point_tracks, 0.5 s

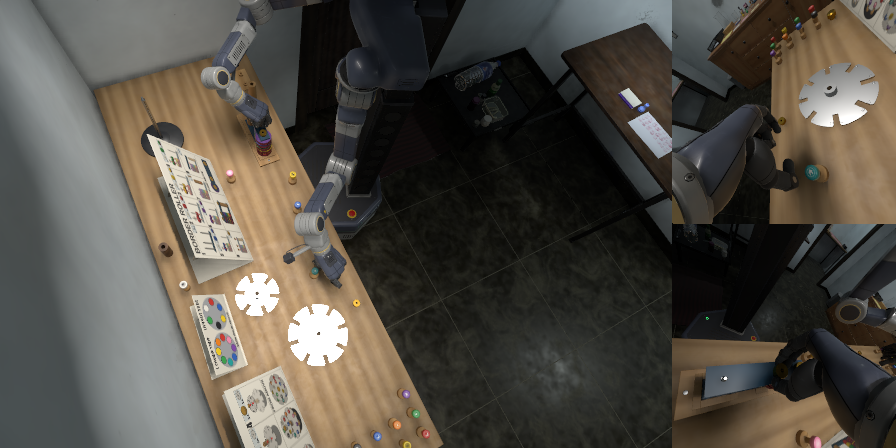R -274 -360 1448, -13 35 93, 98 18 7, 20, tips 16 29 124, 24 63 126, 7 64 126, -10 42 57, -22 41 52. L -32 162 1315, -13 35 93, -68 -71 17, 28, tips 16 -17 107, 16 -77 108, 6 -43 74, -10 -40 66, -21 -39 59. Base. Camera 1393, 13 -35 -93
0: (255.0, 98.9, 1.337)
1: (251.2, 119.2, 1.447)
2: (262.4, 121.5, 1.449)
3: (0.016, 0.029, 0.124)
4: (0.024, 0.063, 0.126)
5: (0.007, 0.064, 0.126)
6: (-0.010, 0.042, 0.057)
7: (-0.022, 0.041, 0.052)
10: (329.1, 264.3, 1.203)
11: (319.8, 268.5, 1.319)
12: (330.1, 279.6, 1.310)
13: (0.016, -0.017, 0.107)
14: (0.016, -0.077, 0.108)
15: (0.006, -0.043, 0.074)
16: (-0.010, -0.040, 0.066)
17: (-0.021, -0.039, 0.059)
base: (0.000, 0.000, 0.000)

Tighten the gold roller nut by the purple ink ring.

0: (254.8, 97.6, 1.328)
1: (249.8, 122.2, 1.432)
2: (263.2, 116.3, 1.447)
3: (0.015, 0.023, 0.124)
4: (0.024, 0.071, 0.126)
5: (0.007, 0.070, 0.126)
6: (-0.010, 0.041, 0.061)
7: (-0.022, 0.041, 0.054)
10: (329.1, 264.4, 1.203)
11: (319.8, 268.6, 1.319)
12: (330.1, 279.6, 1.311)
14: (0.016, -0.077, 0.107)
15: (0.007, -0.043, 0.074)
17: (-0.021, -0.039, 0.060)
